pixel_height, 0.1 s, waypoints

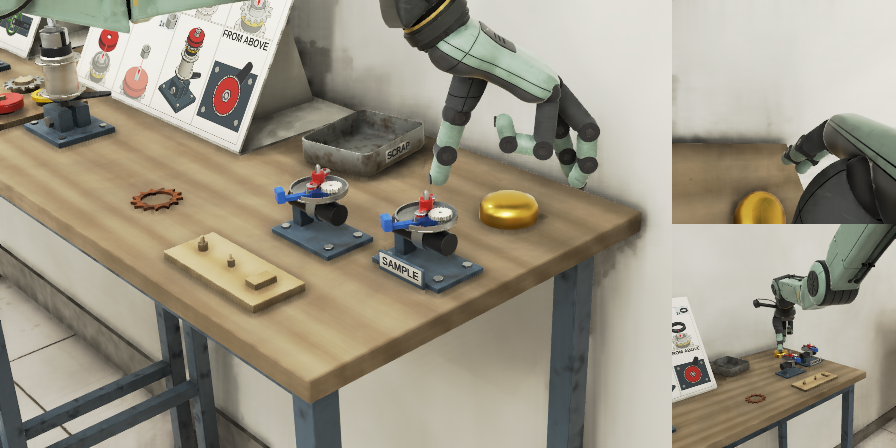R 151 431 1001, 0 100 0, 100 0 -5, 115, tips 20 -12 148, 31 122 150, 8 125 150, -13 49 79. Camera 484, -2 43 90, 100 5 0

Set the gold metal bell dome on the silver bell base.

R506173048500500500489t500506501i500496500m500495500r500500499
